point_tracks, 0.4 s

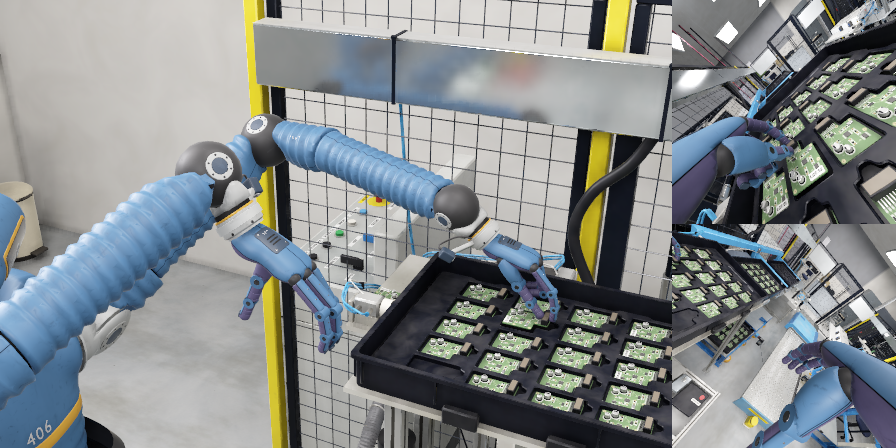R -67 138 1158, 2 90 44, 89 19 -42, 116, tips 15 -27 139, 23 111 142, 6 111 142, -11 111 137. L 352 164 1566, 24 93 30, -87 7 49, 0, tips 24 -71 137, 25 -93 145, 7 -34 81, -9 -31 70. Camera 885, -2 -90 -44
0: (282.3, 246.3, 1.105)
1: (244.3, 312.1, 1.186)
2: (329.9, 335.9, 1.129)
3: (0.015, -0.027, 0.139)
4: (0.023, 0.111, 0.142)
5: (0.006, 0.111, 0.142)
6: (-0.011, 0.111, 0.137)
10: (513.3, 252.0, 1.530)
11: (519.2, 311.2, 1.571)
12: (529.7, 311.0, 1.561)
13: (0.024, -0.071, 0.137)
14: (0.025, -0.093, 0.145)
15: (0.007, -0.034, 0.081)
16: (-0.009, -0.031, 0.070)

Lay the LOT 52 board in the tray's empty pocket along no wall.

0: (282.4, 246.5, 1.105)
1: (244.4, 312.3, 1.186)
2: (330.0, 336.1, 1.129)
10: (512.9, 258.3, 1.536)
11: (518.8, 317.1, 1.576)
12: (529.3, 316.9, 1.567)
13: (0.024, -0.073, 0.136)
14: (0.025, -0.090, 0.145)
15: (0.007, -0.035, 0.081)
